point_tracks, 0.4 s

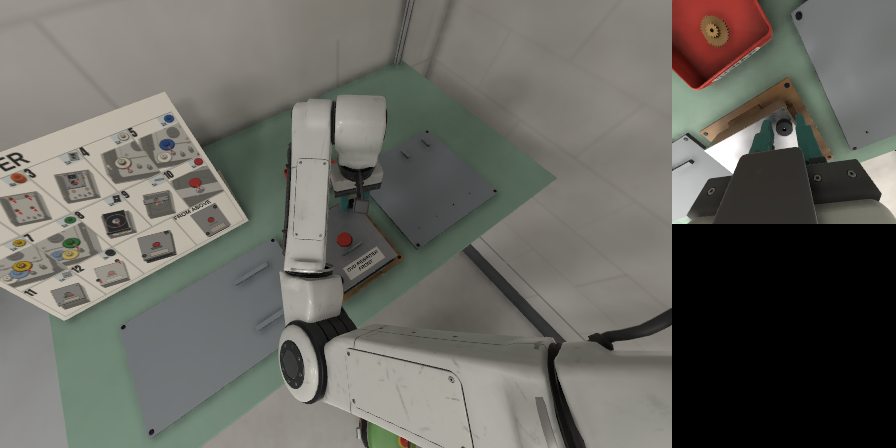R 39 -49 561, 1 44 90, 97 -21 10, 33. Base. Head -34 64. Camera 540, 0 -44 -90
0: (355.1, 168.2, 0.453)
1: (340.6, 204.0, 0.558)
2: (362.6, 199.3, 0.563)
base: (0.000, 0.000, 0.000)
head: (-0.602, 1.119)

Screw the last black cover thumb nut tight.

0: (355.0, 168.1, 0.453)
1: (341.8, 203.7, 0.558)
2: (361.4, 199.5, 0.563)
